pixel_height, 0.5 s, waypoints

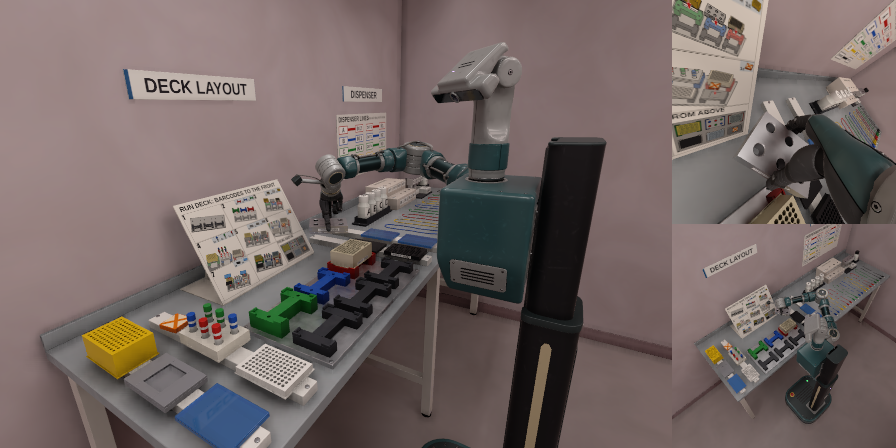R -41 355 1125, 2 100 0, -6 0 100, 80, tips 14 11 128, 23 106 123, 6 106 125, -10 43 56, -22 42 51. Base. Camera 489, -1 30 95, 100 4 0

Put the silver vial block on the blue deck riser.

R323232151499434497485t504562485i498467503m499470500r500499500l500500500 B500500500
